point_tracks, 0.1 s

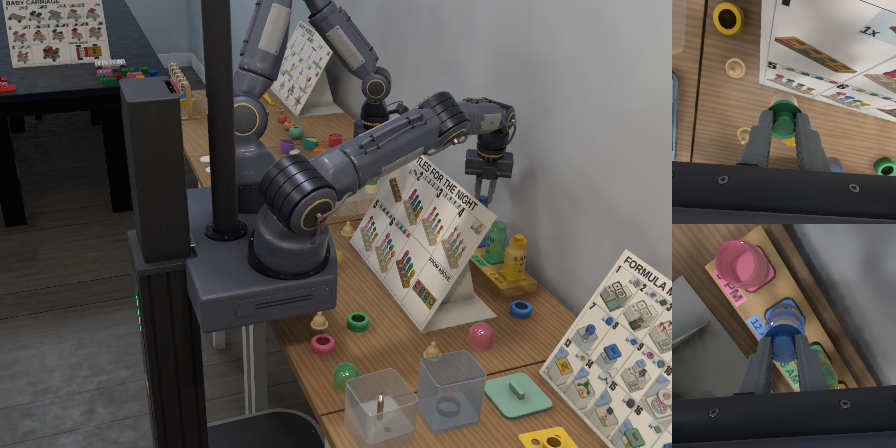R 369 -69 1833, -1 81 59, 99 9 -11, 20. L 89 -130 1812, -2 88 47, 53 41 -74, 20. Base. Camera 954, 3 -88 -47
0: (489.1, 154.0, 1.762)
1: (474.6, 194.7, 1.835)
2: (490.6, 196.1, 1.831)
10: (373.6, 124.6, 1.756)
11: (375.8, 173.4, 1.797)
12: (366.6, 167.7, 1.827)
base: (0.000, 0.000, 0.000)

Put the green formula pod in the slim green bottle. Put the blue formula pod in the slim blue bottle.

0: (487.9, 162.0, 1.772)
1: (470.5, 201.7, 1.847)
2: (492.5, 203.6, 1.841)
10: (373.5, 124.6, 1.756)
11: (375.1, 172.9, 1.800)
12: (367.3, 168.1, 1.825)
